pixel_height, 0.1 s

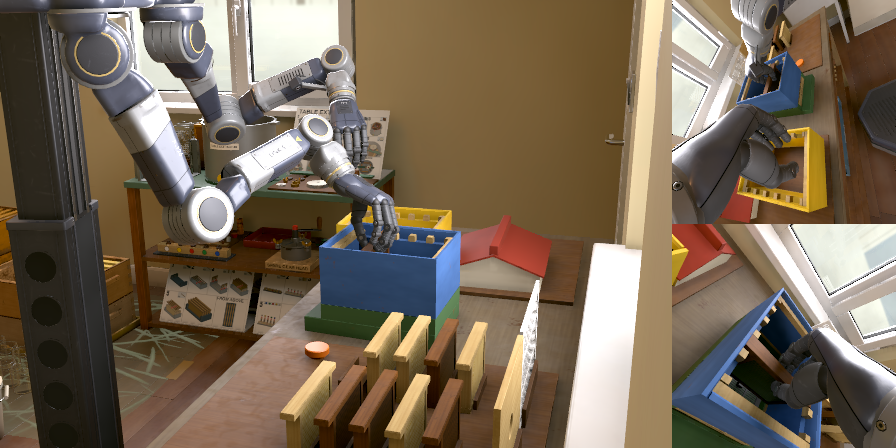R 61 453 1388, 1 96 -27, 94 -10 -32, 14, tips 15 31 124, 21 59 126, 4 61 126, -13 60 121, -27 57 109. L 2 363 1705, 0 100 -1, -14 1 99, 29, tips 15 -25 124, 21 -69 126, 4 -69 126, -12 -69 121, -28 -71 109. Base. Camera 605, -1 28 96, 100 2 0

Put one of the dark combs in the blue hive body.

R374245152500500500503t500498500i500502500m500502500r500502500l500503500 L340162242500500500499t500500500i500500500m500500500r500500500l500500500 B500500500
